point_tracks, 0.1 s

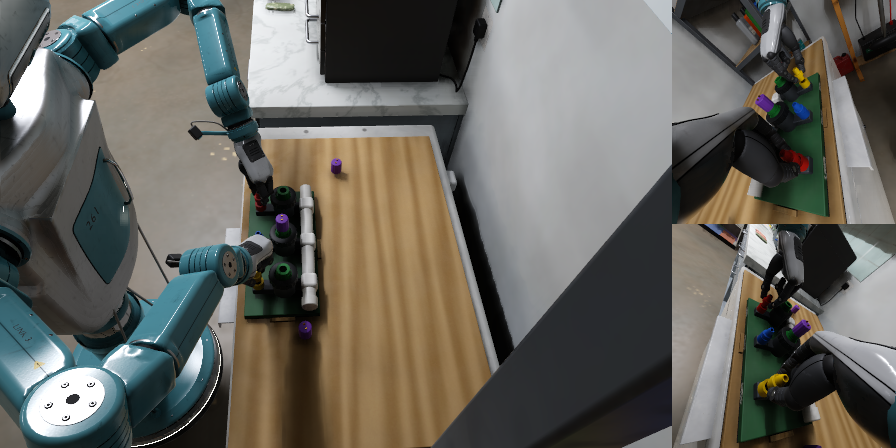R -153 97 939, -2 57 82, 51 -70 50, 9, tips 15 28 124, 16 61 125, 7 45 63. L -167 -61 1061, -1 62 78, -61 -63 48, 9, tips 15 -30 124, 16 -62 126, 6 -45 63. Base. Camera 900, 3 -60 -80
0: (248.5, 239.5, 0.840)
1: (251.8, 278.6, 0.932)
2: (260.7, 267.2, 0.946)
3: (0.015, 0.028, 0.124)
4: (0.016, 0.061, 0.125)
5: (0.007, 0.045, 0.063)
10: (252.4, 155.4, 0.967)
11: (255.5, 191.3, 1.068)
12: (262.5, 199.1, 1.054)
13: (0.015, -0.030, 0.124)
14: (0.016, -0.062, 0.126)
15: (0.006, -0.045, 0.063)
base: (0.000, 0.000, 0.000)

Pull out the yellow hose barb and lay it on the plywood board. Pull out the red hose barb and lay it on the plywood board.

0: (250.2, 234.6, 0.819)
1: (254.7, 273.6, 0.912)
2: (261.6, 266.1, 0.921)
3: (0.016, 0.035, 0.123)
4: (0.016, 0.054, 0.124)
5: (0.007, 0.044, 0.065)
10: (252.1, 149.6, 0.954)
11: (256.2, 187.7, 1.053)
12: (261.2, 193.2, 1.043)
13: (0.015, -0.034, 0.123)
14: (0.016, -0.057, 0.124)
15: (0.007, -0.044, 0.064)
